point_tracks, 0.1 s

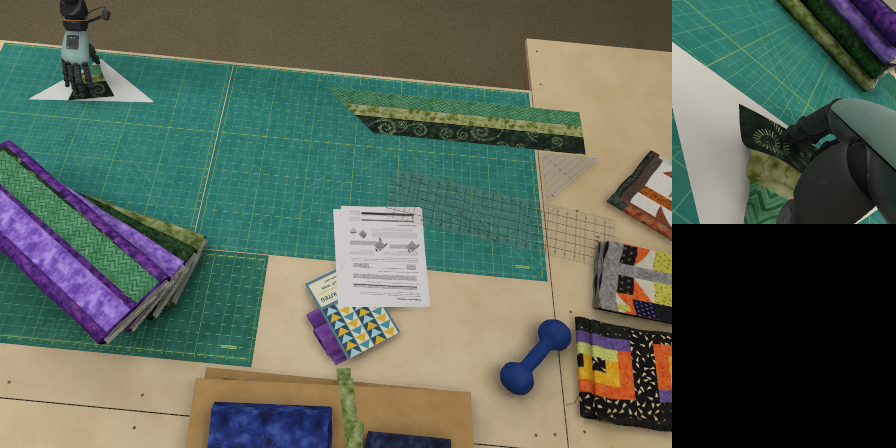R -723 -440 1646, -5 48 88, -2 88 -48, 96, tips 15 -12 123, 26 106 124, 5 110 125, -16 107 122, -39 101 104. Base. Camera 1296, 4 -47 -88
0: (77.0, 44.0, 1.541)
1: (96.0, 60.4, 1.674)
2: (86.9, 89.7, 1.618)
3: (0.015, -0.012, 0.123)
4: (0.026, 0.106, 0.124)
5: (0.005, 0.110, 0.125)
6: (-0.016, 0.107, 0.122)
7: (-0.039, 0.101, 0.104)
base: (0.000, 0.000, 0.000)

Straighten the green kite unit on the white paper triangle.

0: (77.7, 44.2, 1.543)
1: (96.6, 60.3, 1.676)
2: (87.7, 89.7, 1.621)
3: (0.015, -0.011, 0.124)
4: (0.026, 0.105, 0.124)
5: (0.005, 0.103, 0.126)
6: (-0.016, 0.106, 0.122)
7: (-0.040, 0.102, 0.104)
